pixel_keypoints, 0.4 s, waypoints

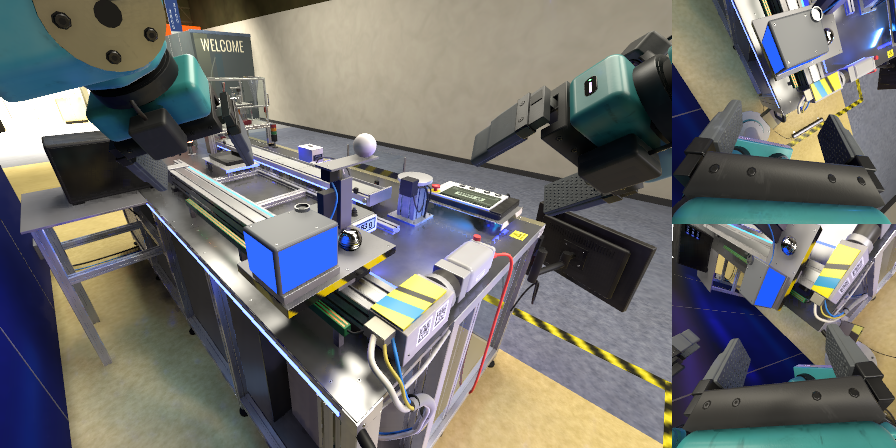R 192 -53 300, -40 29 87, 85 46 24, 94. L -157 -75 343, 11 46 88, 96 -29 3, 94. Camera 1530, 0 -89 -46

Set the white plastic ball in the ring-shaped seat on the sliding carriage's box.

R667303999572373914639411857 L290259500
